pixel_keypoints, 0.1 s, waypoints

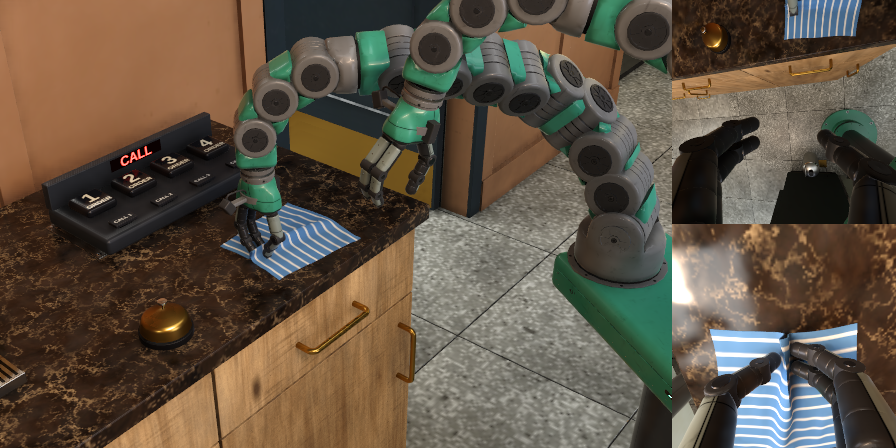R -134 43 1622, 1 85 53, -74 -35 58, 9, tips 0 -12 145, 12 14 146, -12 15 146. L 83 -51 1326, -25 83 50, 74 -18 65, 63, tips 0 46 146, 12 -35 147, -12 -35 147. Camera 907, -1 -85 -53

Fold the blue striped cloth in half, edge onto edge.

R422449500430537501422530498t500505500i500496500m500496500 L560353504551453500516460509t500491500i500505500m500505500
